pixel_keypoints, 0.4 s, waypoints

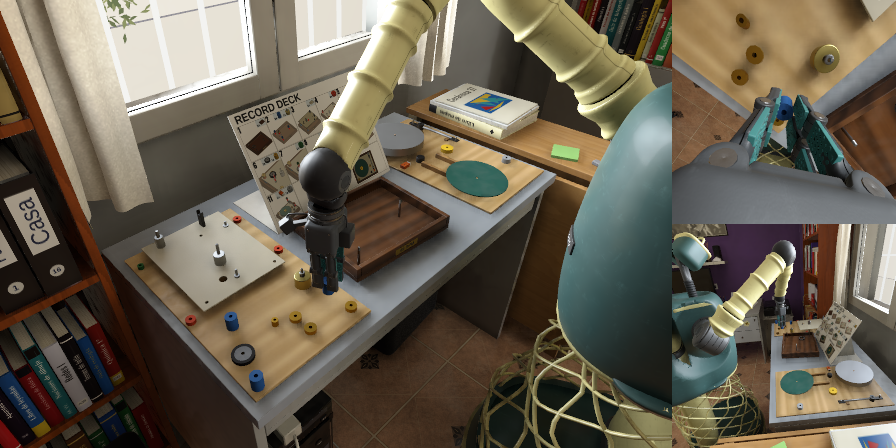R -16 102 928, 1 80 60, 32 -58 75, 19. Base. Camera 734, -1 -79 -61

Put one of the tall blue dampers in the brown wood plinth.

R530421591527497592529489576 B500500500
